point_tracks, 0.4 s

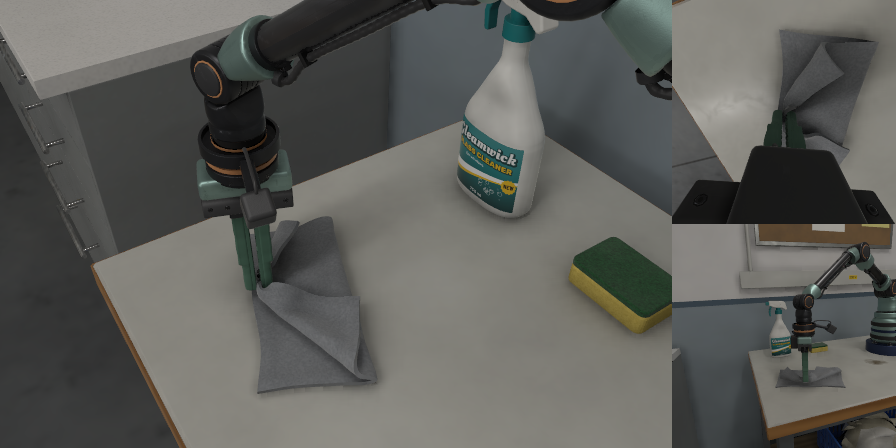R -79 52 702, 2 76 65, 98 -13 12, 4. Camera 531, -2 -75 -66
0: (244.1, 180.2, 0.623)
1: (244.8, 276.3, 0.700)
2: (268.8, 272.8, 0.703)

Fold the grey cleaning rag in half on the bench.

0: (234.6, 186.2, 0.625)
1: (228.6, 282.0, 0.702)
2: (267.3, 276.6, 0.707)
